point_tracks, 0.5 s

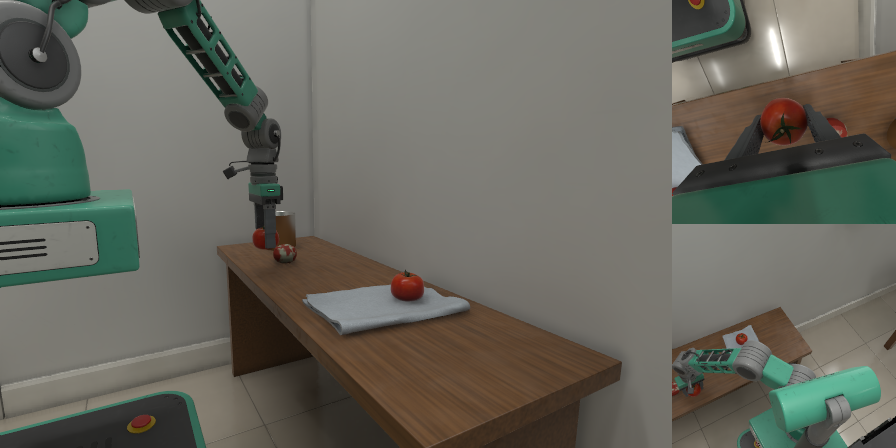R -177 41 985, 1 99 17, -46 -15 87, 63. Camera 288, -1 -99 -17
0: (262.9, 191.8, 0.965)
1: (270.0, 242.5, 0.949)
2: (259.9, 236.5, 1.021)

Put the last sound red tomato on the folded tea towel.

0: (264.4, 189.3, 0.959)
1: (271.4, 240.3, 0.943)
2: (261.3, 234.6, 1.014)
